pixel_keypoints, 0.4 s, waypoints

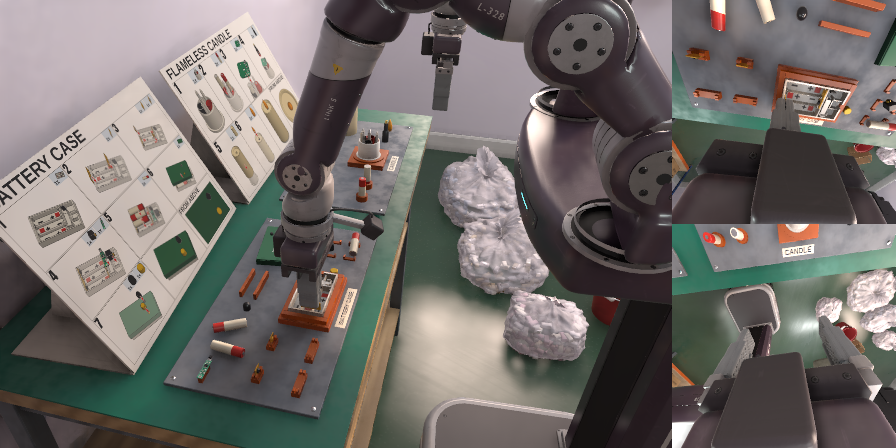R 207 -257 1095, 0 82 57, 18 -56 81, 94. L -38 108 822, 0 82 57, 25 -56 79, 0. Camera 1418, 0 -82 -58

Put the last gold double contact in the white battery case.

R610212500602321500604289500 L472516506
